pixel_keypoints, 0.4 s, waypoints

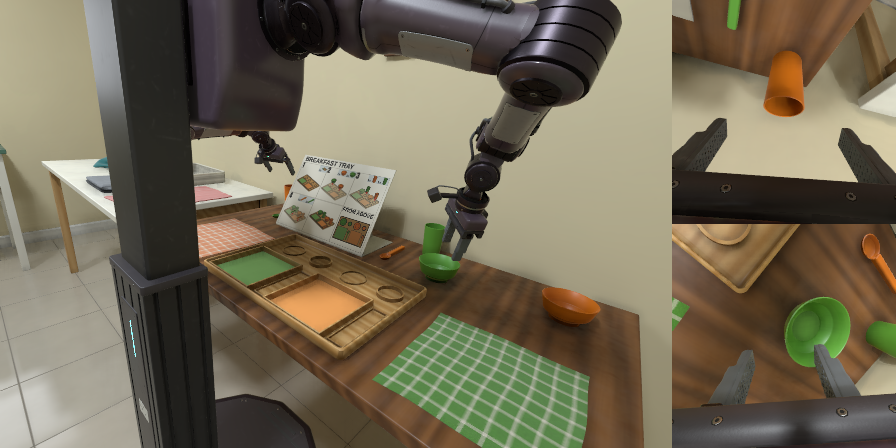R 287 56 798, -9 79 60, -7 -61 79, 58. L -240 -234 1405, 24 57 79, -89 -19 41, 110. Base. Camera 415, 7 -95 -31

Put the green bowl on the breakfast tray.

R636502555624569557611543539 L433388500 B500500500
